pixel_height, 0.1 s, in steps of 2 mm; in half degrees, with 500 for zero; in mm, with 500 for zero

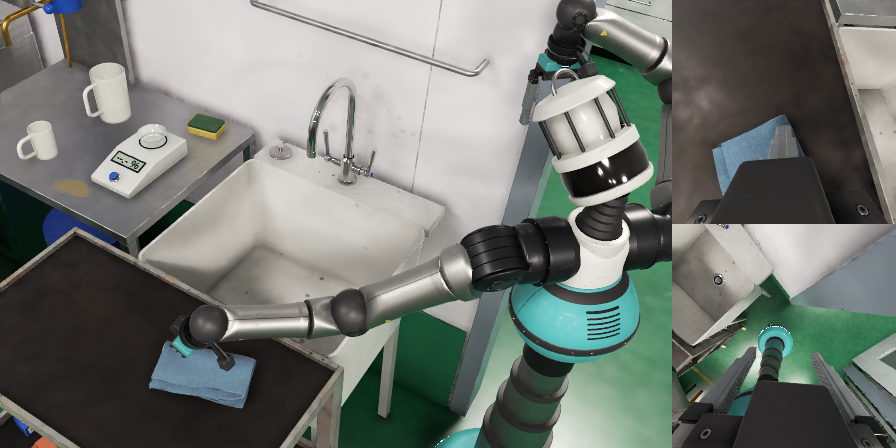R 464 785 1189, 0 100 0, 97 0 24, 80. L -277 1168 874, -41 82 40, 52 -15 84, 0. Camera 2072, 3 68 73, 100 -4 0

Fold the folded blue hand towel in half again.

R544115643 L172348452500500500500
